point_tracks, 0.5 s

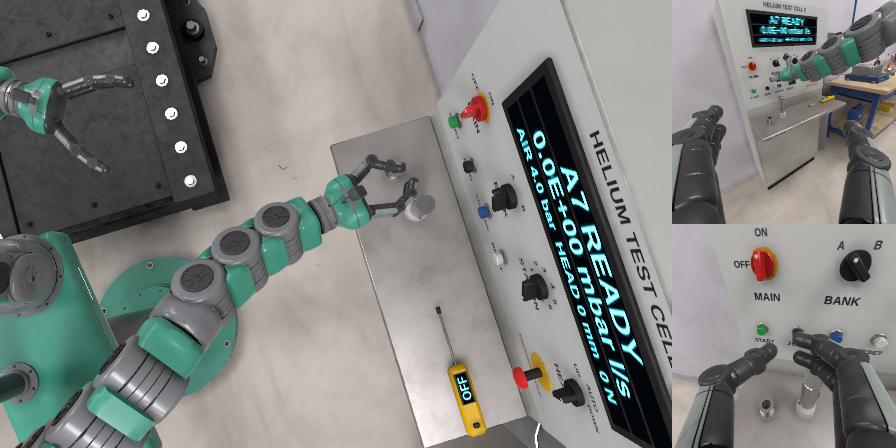R 117 -82 881, 86 -42 29, 46 88 -12, 16, tips 0 -16 143, 12 17 145, -12 17 145. L -375 -167 854, 96 26 5, -26 96 6, 126, tips 0 75 145, 12 -74 147, -12 -74 147. Camera 2007, 0 -8 -100
0: (343.0, 203.6, 0.846)
1: (397.3, 166.6, 0.883)
2: (407.3, 184.6, 0.879)
3: (0.000, -0.016, 0.143)
4: (0.012, 0.017, 0.145)
5: (-0.012, 0.017, 0.145)
10: (41.2, 104.0, 0.849)
11: (101.6, 165.6, 0.858)
12: (122.4, 81.0, 0.850)
13: (0.000, 0.075, 0.145)
14: (0.012, -0.074, 0.147)
15: (-0.012, -0.074, 0.147)

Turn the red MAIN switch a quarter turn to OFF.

0: (356.6, 146.4, 0.821)
1: (422.8, 112.1, 0.826)
2: (431.3, 137.5, 0.823)
3: (0.000, -0.021, 0.146)
4: (0.012, 0.020, 0.147)
5: (-0.012, 0.020, 0.147)
